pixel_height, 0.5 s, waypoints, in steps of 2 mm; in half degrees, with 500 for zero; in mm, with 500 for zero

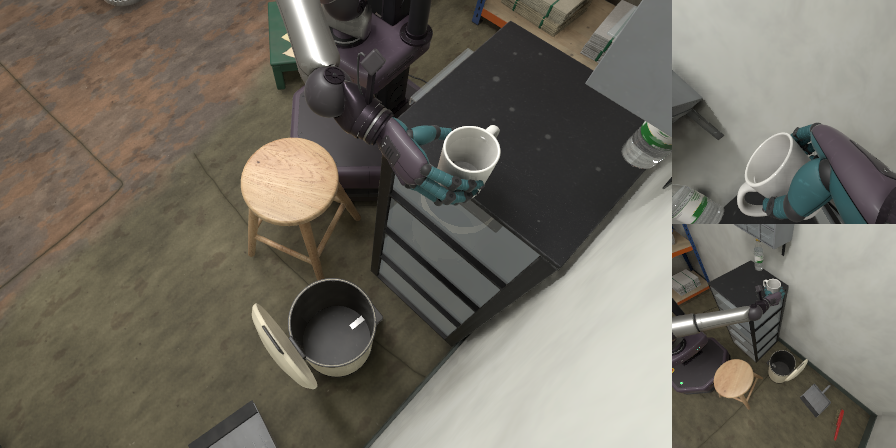R 175 570 351, 97 26 4, 4 0 -100, 69, tips 15 6 125, 21 90 125, 4 91 125, -13 91 121, -28 88 109. Camera 1565, -4 91 40, 100 4 0

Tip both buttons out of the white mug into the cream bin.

R409197483500523500485t502536494i500481499m500489499r500494500l500500500
